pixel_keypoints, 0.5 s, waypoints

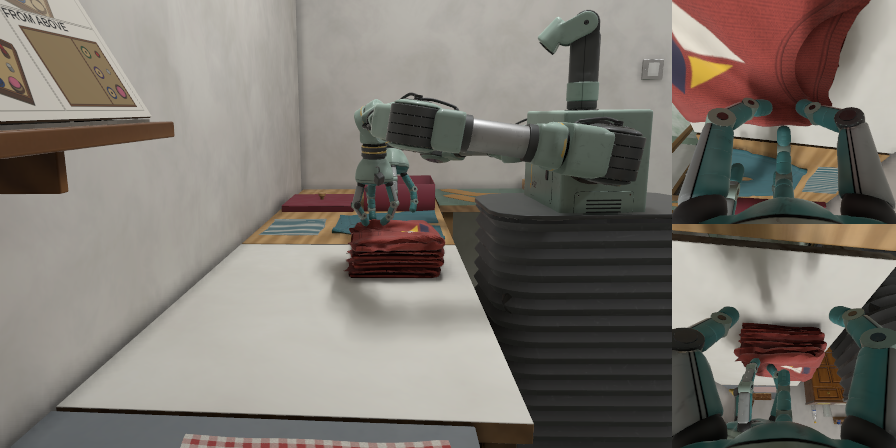R 149 -50 1511, 1 98 -18, 85 -10 -52, 110, tips 0 -63 147, 55 32 147, -54 31 146. L 92 -13 1391, 2 96 26, -83 16 -53, 32, tips 0 24 146, 21 -12 146, -21 -12 146. Base. Camera 368, -2 -98 -20

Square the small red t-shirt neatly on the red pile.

R554405500533475501580466499t500499500i500500500m498501500 L537416499527491498546485500t500502500i502499500m498499500 B500500500
